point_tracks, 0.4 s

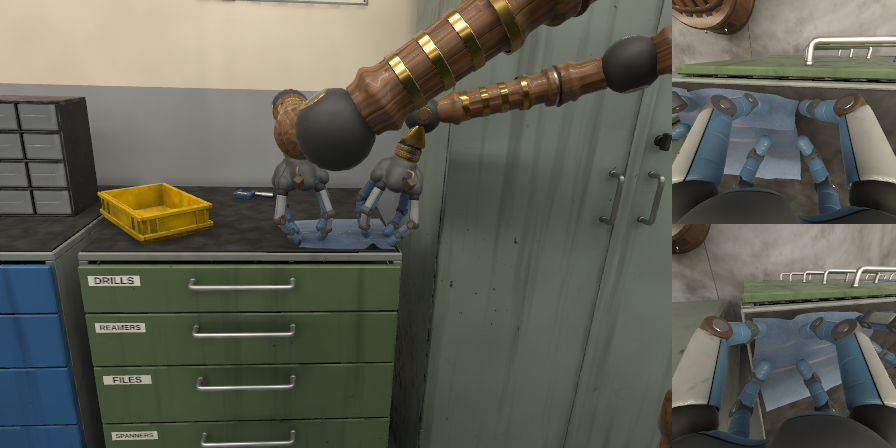R 99 15 1116, -32 90 28, -71 -43 56, 69, tips 0 -47 180, 42 0 178, 0 42 178, -44 0 179. L -67 16 1106, 11 94 32, -66 31 -69, 64, tips 0 42 179, 42 0 178, 0 -42 179, -42 0 179. Camera 1344, 3 -95 -31
0: (395.0, 182.2, 1.082)
1: (391.5, 237.5, 1.091)
2: (362.7, 221.1, 1.140)
3: (0.000, -0.047, 0.180)
4: (0.042, 0.000, 0.178)
5: (0.000, 0.042, 0.178)
6: (-0.044, 0.000, 0.179)
10: (299.6, 180.2, 1.067)
11: (293.6, 235.6, 1.077)
12: (318.6, 224.0, 1.135)
13: (0.000, 0.042, 0.179)
14: (0.042, 0.000, 0.178)
15: (0.000, -0.042, 0.179)
16: (-0.042, 0.000, 0.179)

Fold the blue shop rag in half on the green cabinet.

0: (396.1, 167.9, 1.072)
1: (391.5, 223.5, 1.081)
2: (363.8, 208.0, 1.129)
3: (0.000, -0.043, 0.179)
4: (0.042, 0.000, 0.179)
6: (-0.043, 0.000, 0.178)
10: (299.9, 165.8, 1.057)
11: (293.8, 221.9, 1.066)
12: (319.2, 210.8, 1.125)
14: (0.042, 0.000, 0.179)
